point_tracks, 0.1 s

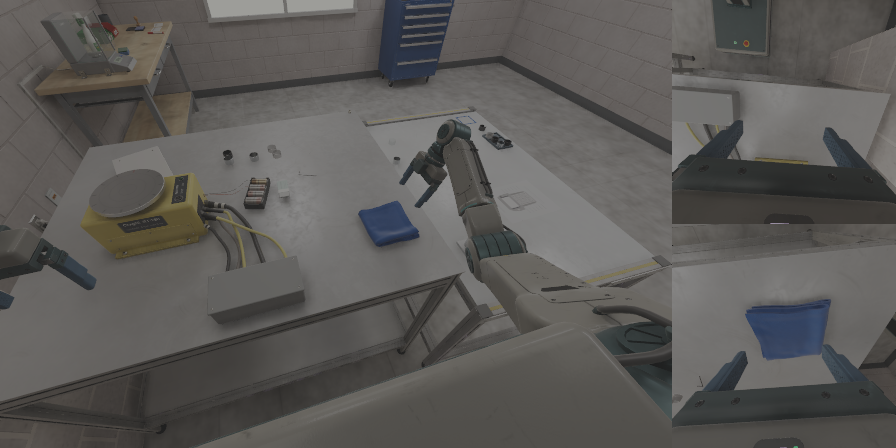R 243 -103 862, -39 68 62, 28 73 -63, 103. L -473 109 433, 0 65 76, -96 21 -18, 110. Camera 1621, 0 -65 -76
0: (432.7, 160.7, 0.787)
1: (401.7, 179.5, 0.900)
2: (418.9, 204.2, 0.824)
10: (-32.7, 247.1, 0.341)
11: (-2.7, 300.3, 0.421)
12: (89.7, 279.9, 0.444)

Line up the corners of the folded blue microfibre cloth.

done
